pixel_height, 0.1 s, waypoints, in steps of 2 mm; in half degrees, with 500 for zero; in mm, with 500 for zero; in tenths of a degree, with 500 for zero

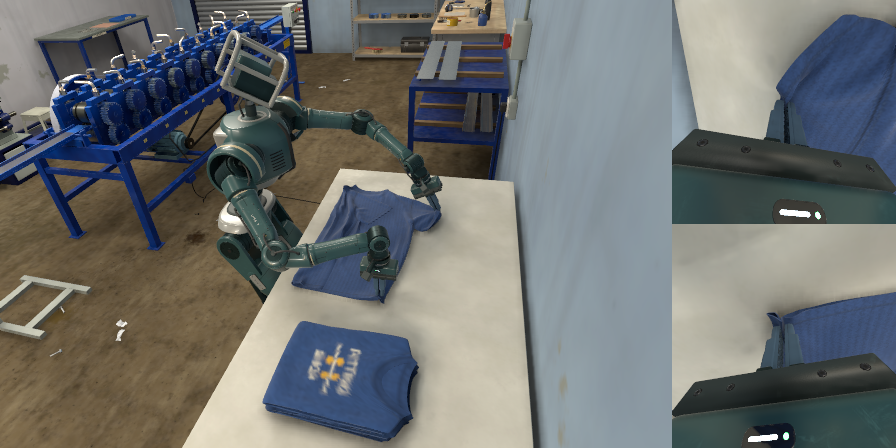R 72 980 995, 1 100 -1, -96 1 28, 5. L 331 968 1433, 44 89 -14, -85 46 24, 3. Base. Camera 1817, -4 58 81, 100 7 0

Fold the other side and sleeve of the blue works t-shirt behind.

R378289422499500495502 L434201438500500498497 B501500500
